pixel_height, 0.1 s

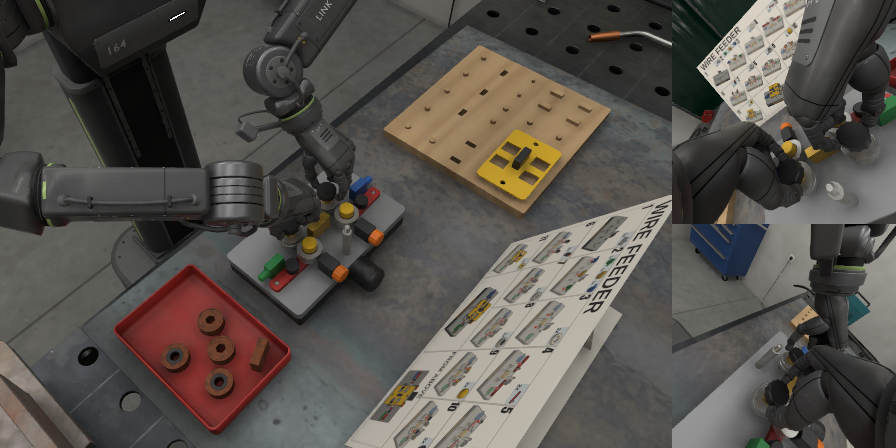R -71 679 478, -1 100 -1, 60 1 80, 17, tips 12 19 105, 12 61 105, 6 36 62, -8 33 55, -18 33 50. L -15 678 543, -2 100 -1, -85 -1 53, 19, tips 12 -17 104, 13 -60 105, 6 -37 62, -9 -34 55, -18 -33 50. Base. Camera 778, 0 82 58, 100 0 0

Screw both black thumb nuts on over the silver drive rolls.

R288222100502473499496t500505500i501500500m500500500r500501500l500500500 L327187101501472498499t500502500i500505500m500500500r500500499l500500499 B500500500
